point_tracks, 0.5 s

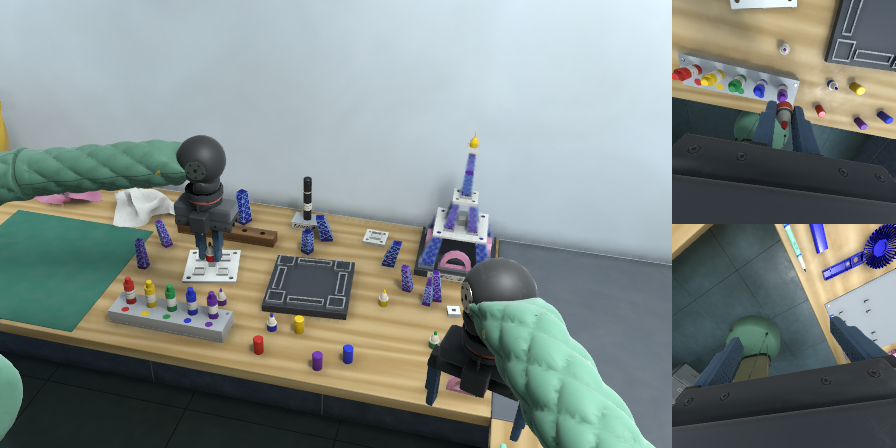R 188 257 920, -3 83 55, 88 29 -39, 110. L -247 58 1323, -2 83 56, 97 15 -18, 20. Base. Camera 1767, 3 -83 -55
0: (486.1, 347.0, 0.853)
1: (428.2, 392.6, 0.945)
2: (518.9, 430.6, 0.895)
10: (204.5, 200.5, 1.256)
11: (219.2, 253.9, 1.319)
12: (200.1, 250.7, 1.326)
base: (0.000, 0.000, 0.000)

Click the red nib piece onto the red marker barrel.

0: (485.9, 347.0, 0.853)
1: (428.1, 392.6, 0.945)
2: (518.9, 430.6, 0.894)
10: (142.3, 187.3, 1.258)
11: (155.0, 240.5, 1.323)
12: (145.6, 238.9, 1.326)
